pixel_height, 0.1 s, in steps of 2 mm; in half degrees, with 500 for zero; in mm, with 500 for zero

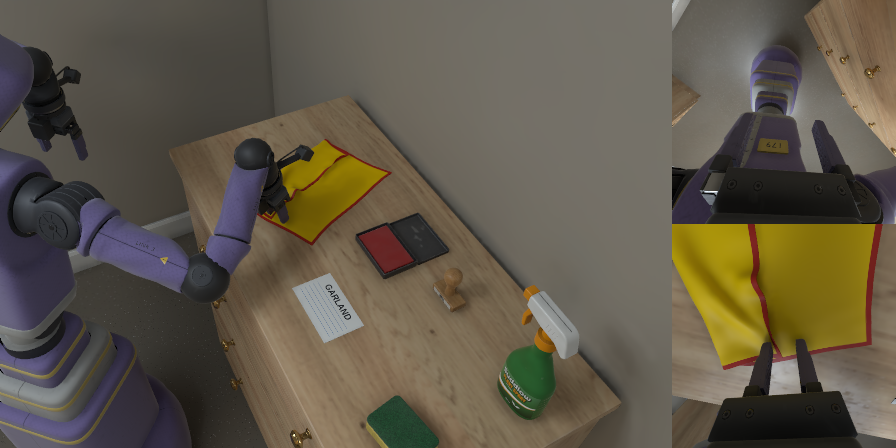R -102 880 831, 15 97 18, 76 0 -65, 26. L -498 768 884, 0 100 0, 95 0 -30, 68. Camera 1756, 1 74 67, 100 -1 0

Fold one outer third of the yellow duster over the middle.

R277208444500500500499 L063148494
